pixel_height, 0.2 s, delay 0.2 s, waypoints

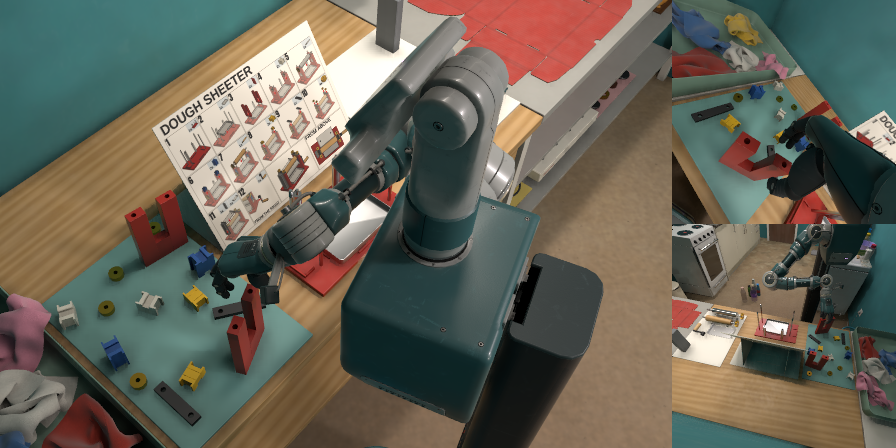R -149 1054 649, 0 100 0, -96 0 28, 54, tips 15 12 125, 23 81 126, 7 80 126, -10 40 66, -21 40 60. Base. Camera 1220, 0 80 60, 100 0 0

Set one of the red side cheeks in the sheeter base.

R246298148500500500484t501508499i500494499m500495499r500500498l500500500 B500500500
